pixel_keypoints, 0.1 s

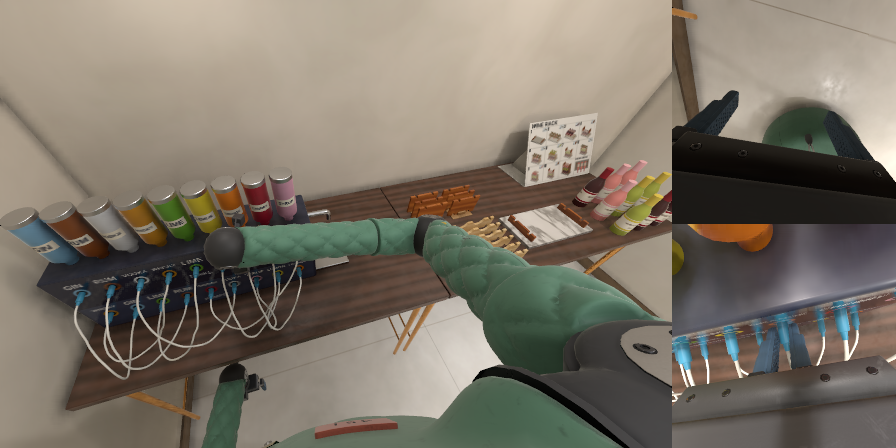R -255 103 735, -14 25 96, 96 -21 19, 14. L -341 656 1002, 0 69 72, 96 -20 19, 110. Base. Camera 1607, 0 -69 -72

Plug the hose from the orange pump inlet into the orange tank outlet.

R401543499402555497419549501 B500500500
